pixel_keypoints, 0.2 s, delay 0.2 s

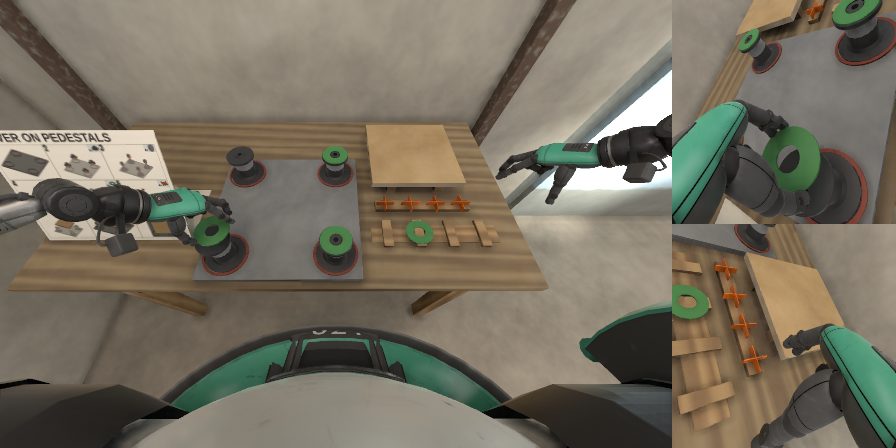R 465 -92 550, 0 52 85, -71 -60 37, 96, tips 15 -12 123, 24 106 124, 6 106 126, -10 40 66, -21 39 59. L -290 14 511, 0 52 85, -71 60 -37, 74, tips 15 -7 124, 24 -97 127, 6 -95 125, -10 -43 56, -22 -42 51. Base. Head 0 55. Camera 576, 0 -52 -85

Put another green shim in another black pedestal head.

R730383501t500501500i500500500m500500500r500500499l500500500 L338471542354532539384501527t500489500i500501500m500509500r500500500l500500500 B500500500
